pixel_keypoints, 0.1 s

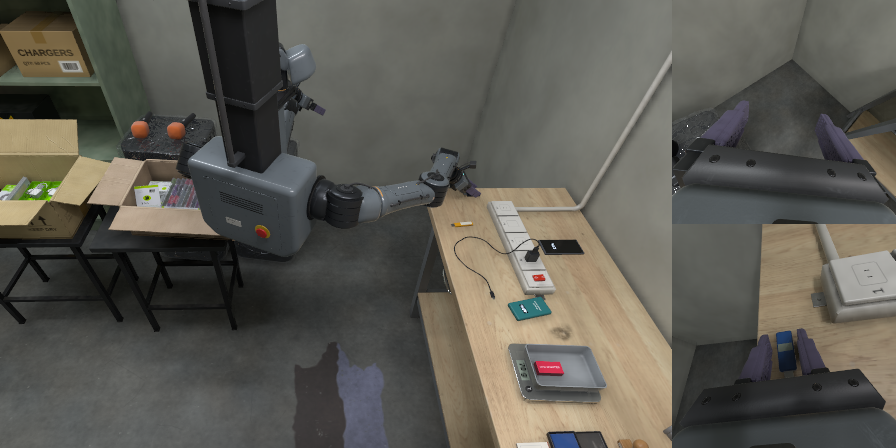R 581 -141 1738, 77 40 50, 9 70 -70, 37. L -94 -511 1810, 55 10 83, 67 54 -51, 94. Base. Camera 2021, 3 -71 -71

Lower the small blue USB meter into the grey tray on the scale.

R619431502634444502639457502 L460310500 B500500500
